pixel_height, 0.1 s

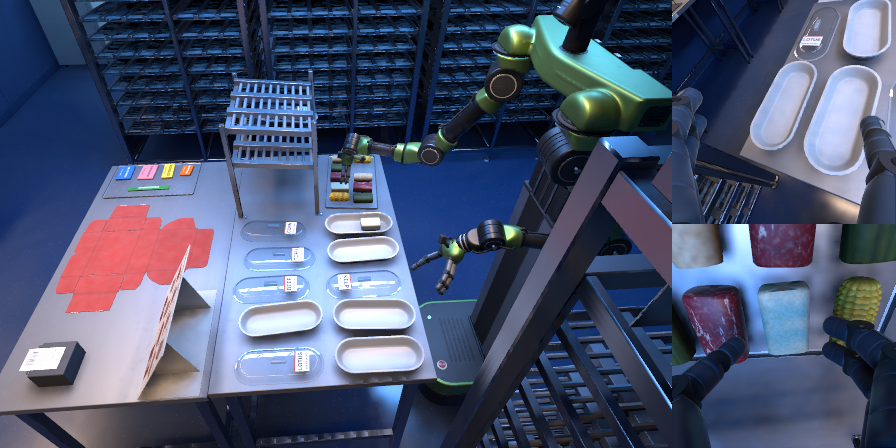R 39 1201 1579, -15 99 -2, 3 -2 -100, 64, tips 0 -41 145, 12 40 146, -12 40 147. L 291 1025 823, -70 51 -50, -37 35 86, 126, tips 0 75 145, 12 -74 147, -12 -74 147. Base. Camera 1289, 0 69 72, 100 0 0

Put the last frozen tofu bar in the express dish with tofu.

R340179067500500500501t500500500i500501500m500500500 L426276264 B500500500
